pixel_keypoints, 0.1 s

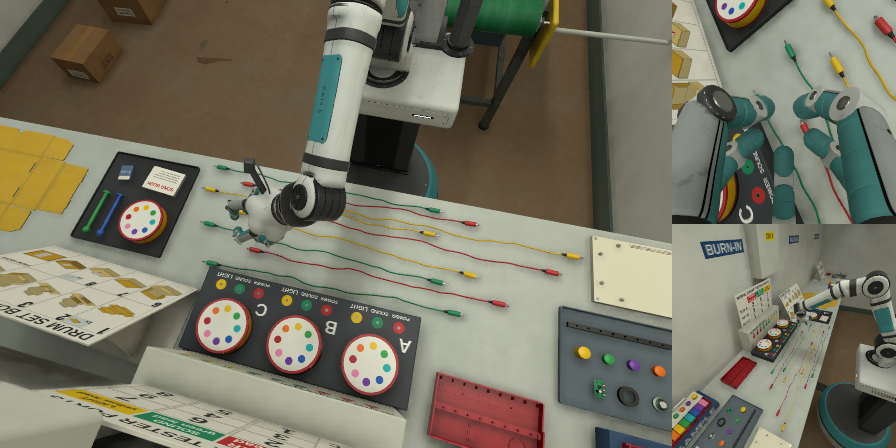R -189 -6 741, -64 14 75, 73 42 55, 35, tips 0 -26 147, 25 -8 147, 15 21 147, -15 21 146, -24 -8 147. Base. Camera 819, -6 -39 -92

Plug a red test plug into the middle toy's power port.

R442488528401491523426508527t500500500i500500500m500500500r500500501l500500500 B500500500
